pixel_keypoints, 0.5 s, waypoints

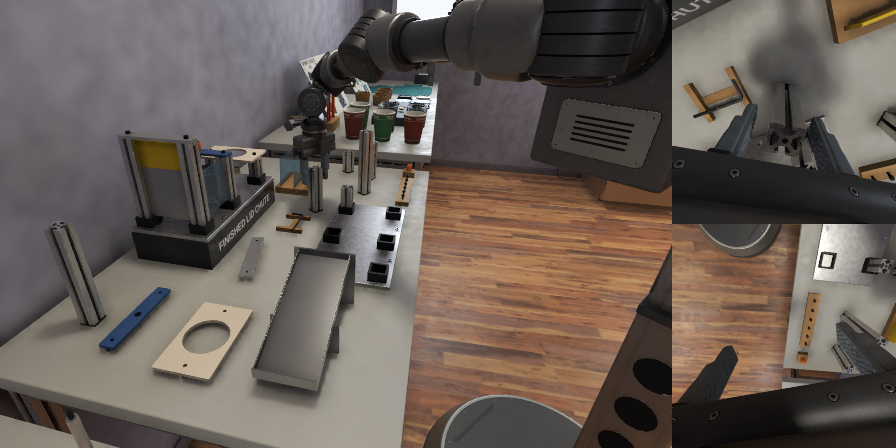R 294 -358 977, 0 88 47, -100 4 -8, 110. L -58 -129 1086, -1 88 47, 74 -31 60, 58. Base. Camera 1301, 1 -88 -47

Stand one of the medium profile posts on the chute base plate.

R624205500 L478366501484427490473432512
